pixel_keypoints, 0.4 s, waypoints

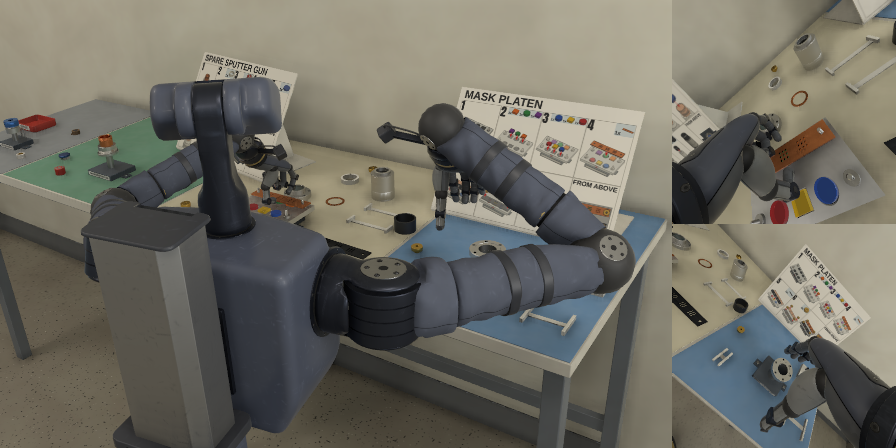R 206 -26 1323, 5 89 45, 42 -43 80, 96, tips 15 -12 123, 21 106 124, 4 106 125, -13 107 122, -28 104 102. L -132 -57 1758, 5 89 45, -57 40 -72, 27, tips 17 -18 106, 17 -76 108, 6 -44 71, -10 -40 62, -21 -39 56. Base. Camera 785, -5 -89 -45

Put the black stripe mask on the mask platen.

R613384500t500500500 L443384486440462485455449489t500501500i501500500m500500503r500500503l500500504
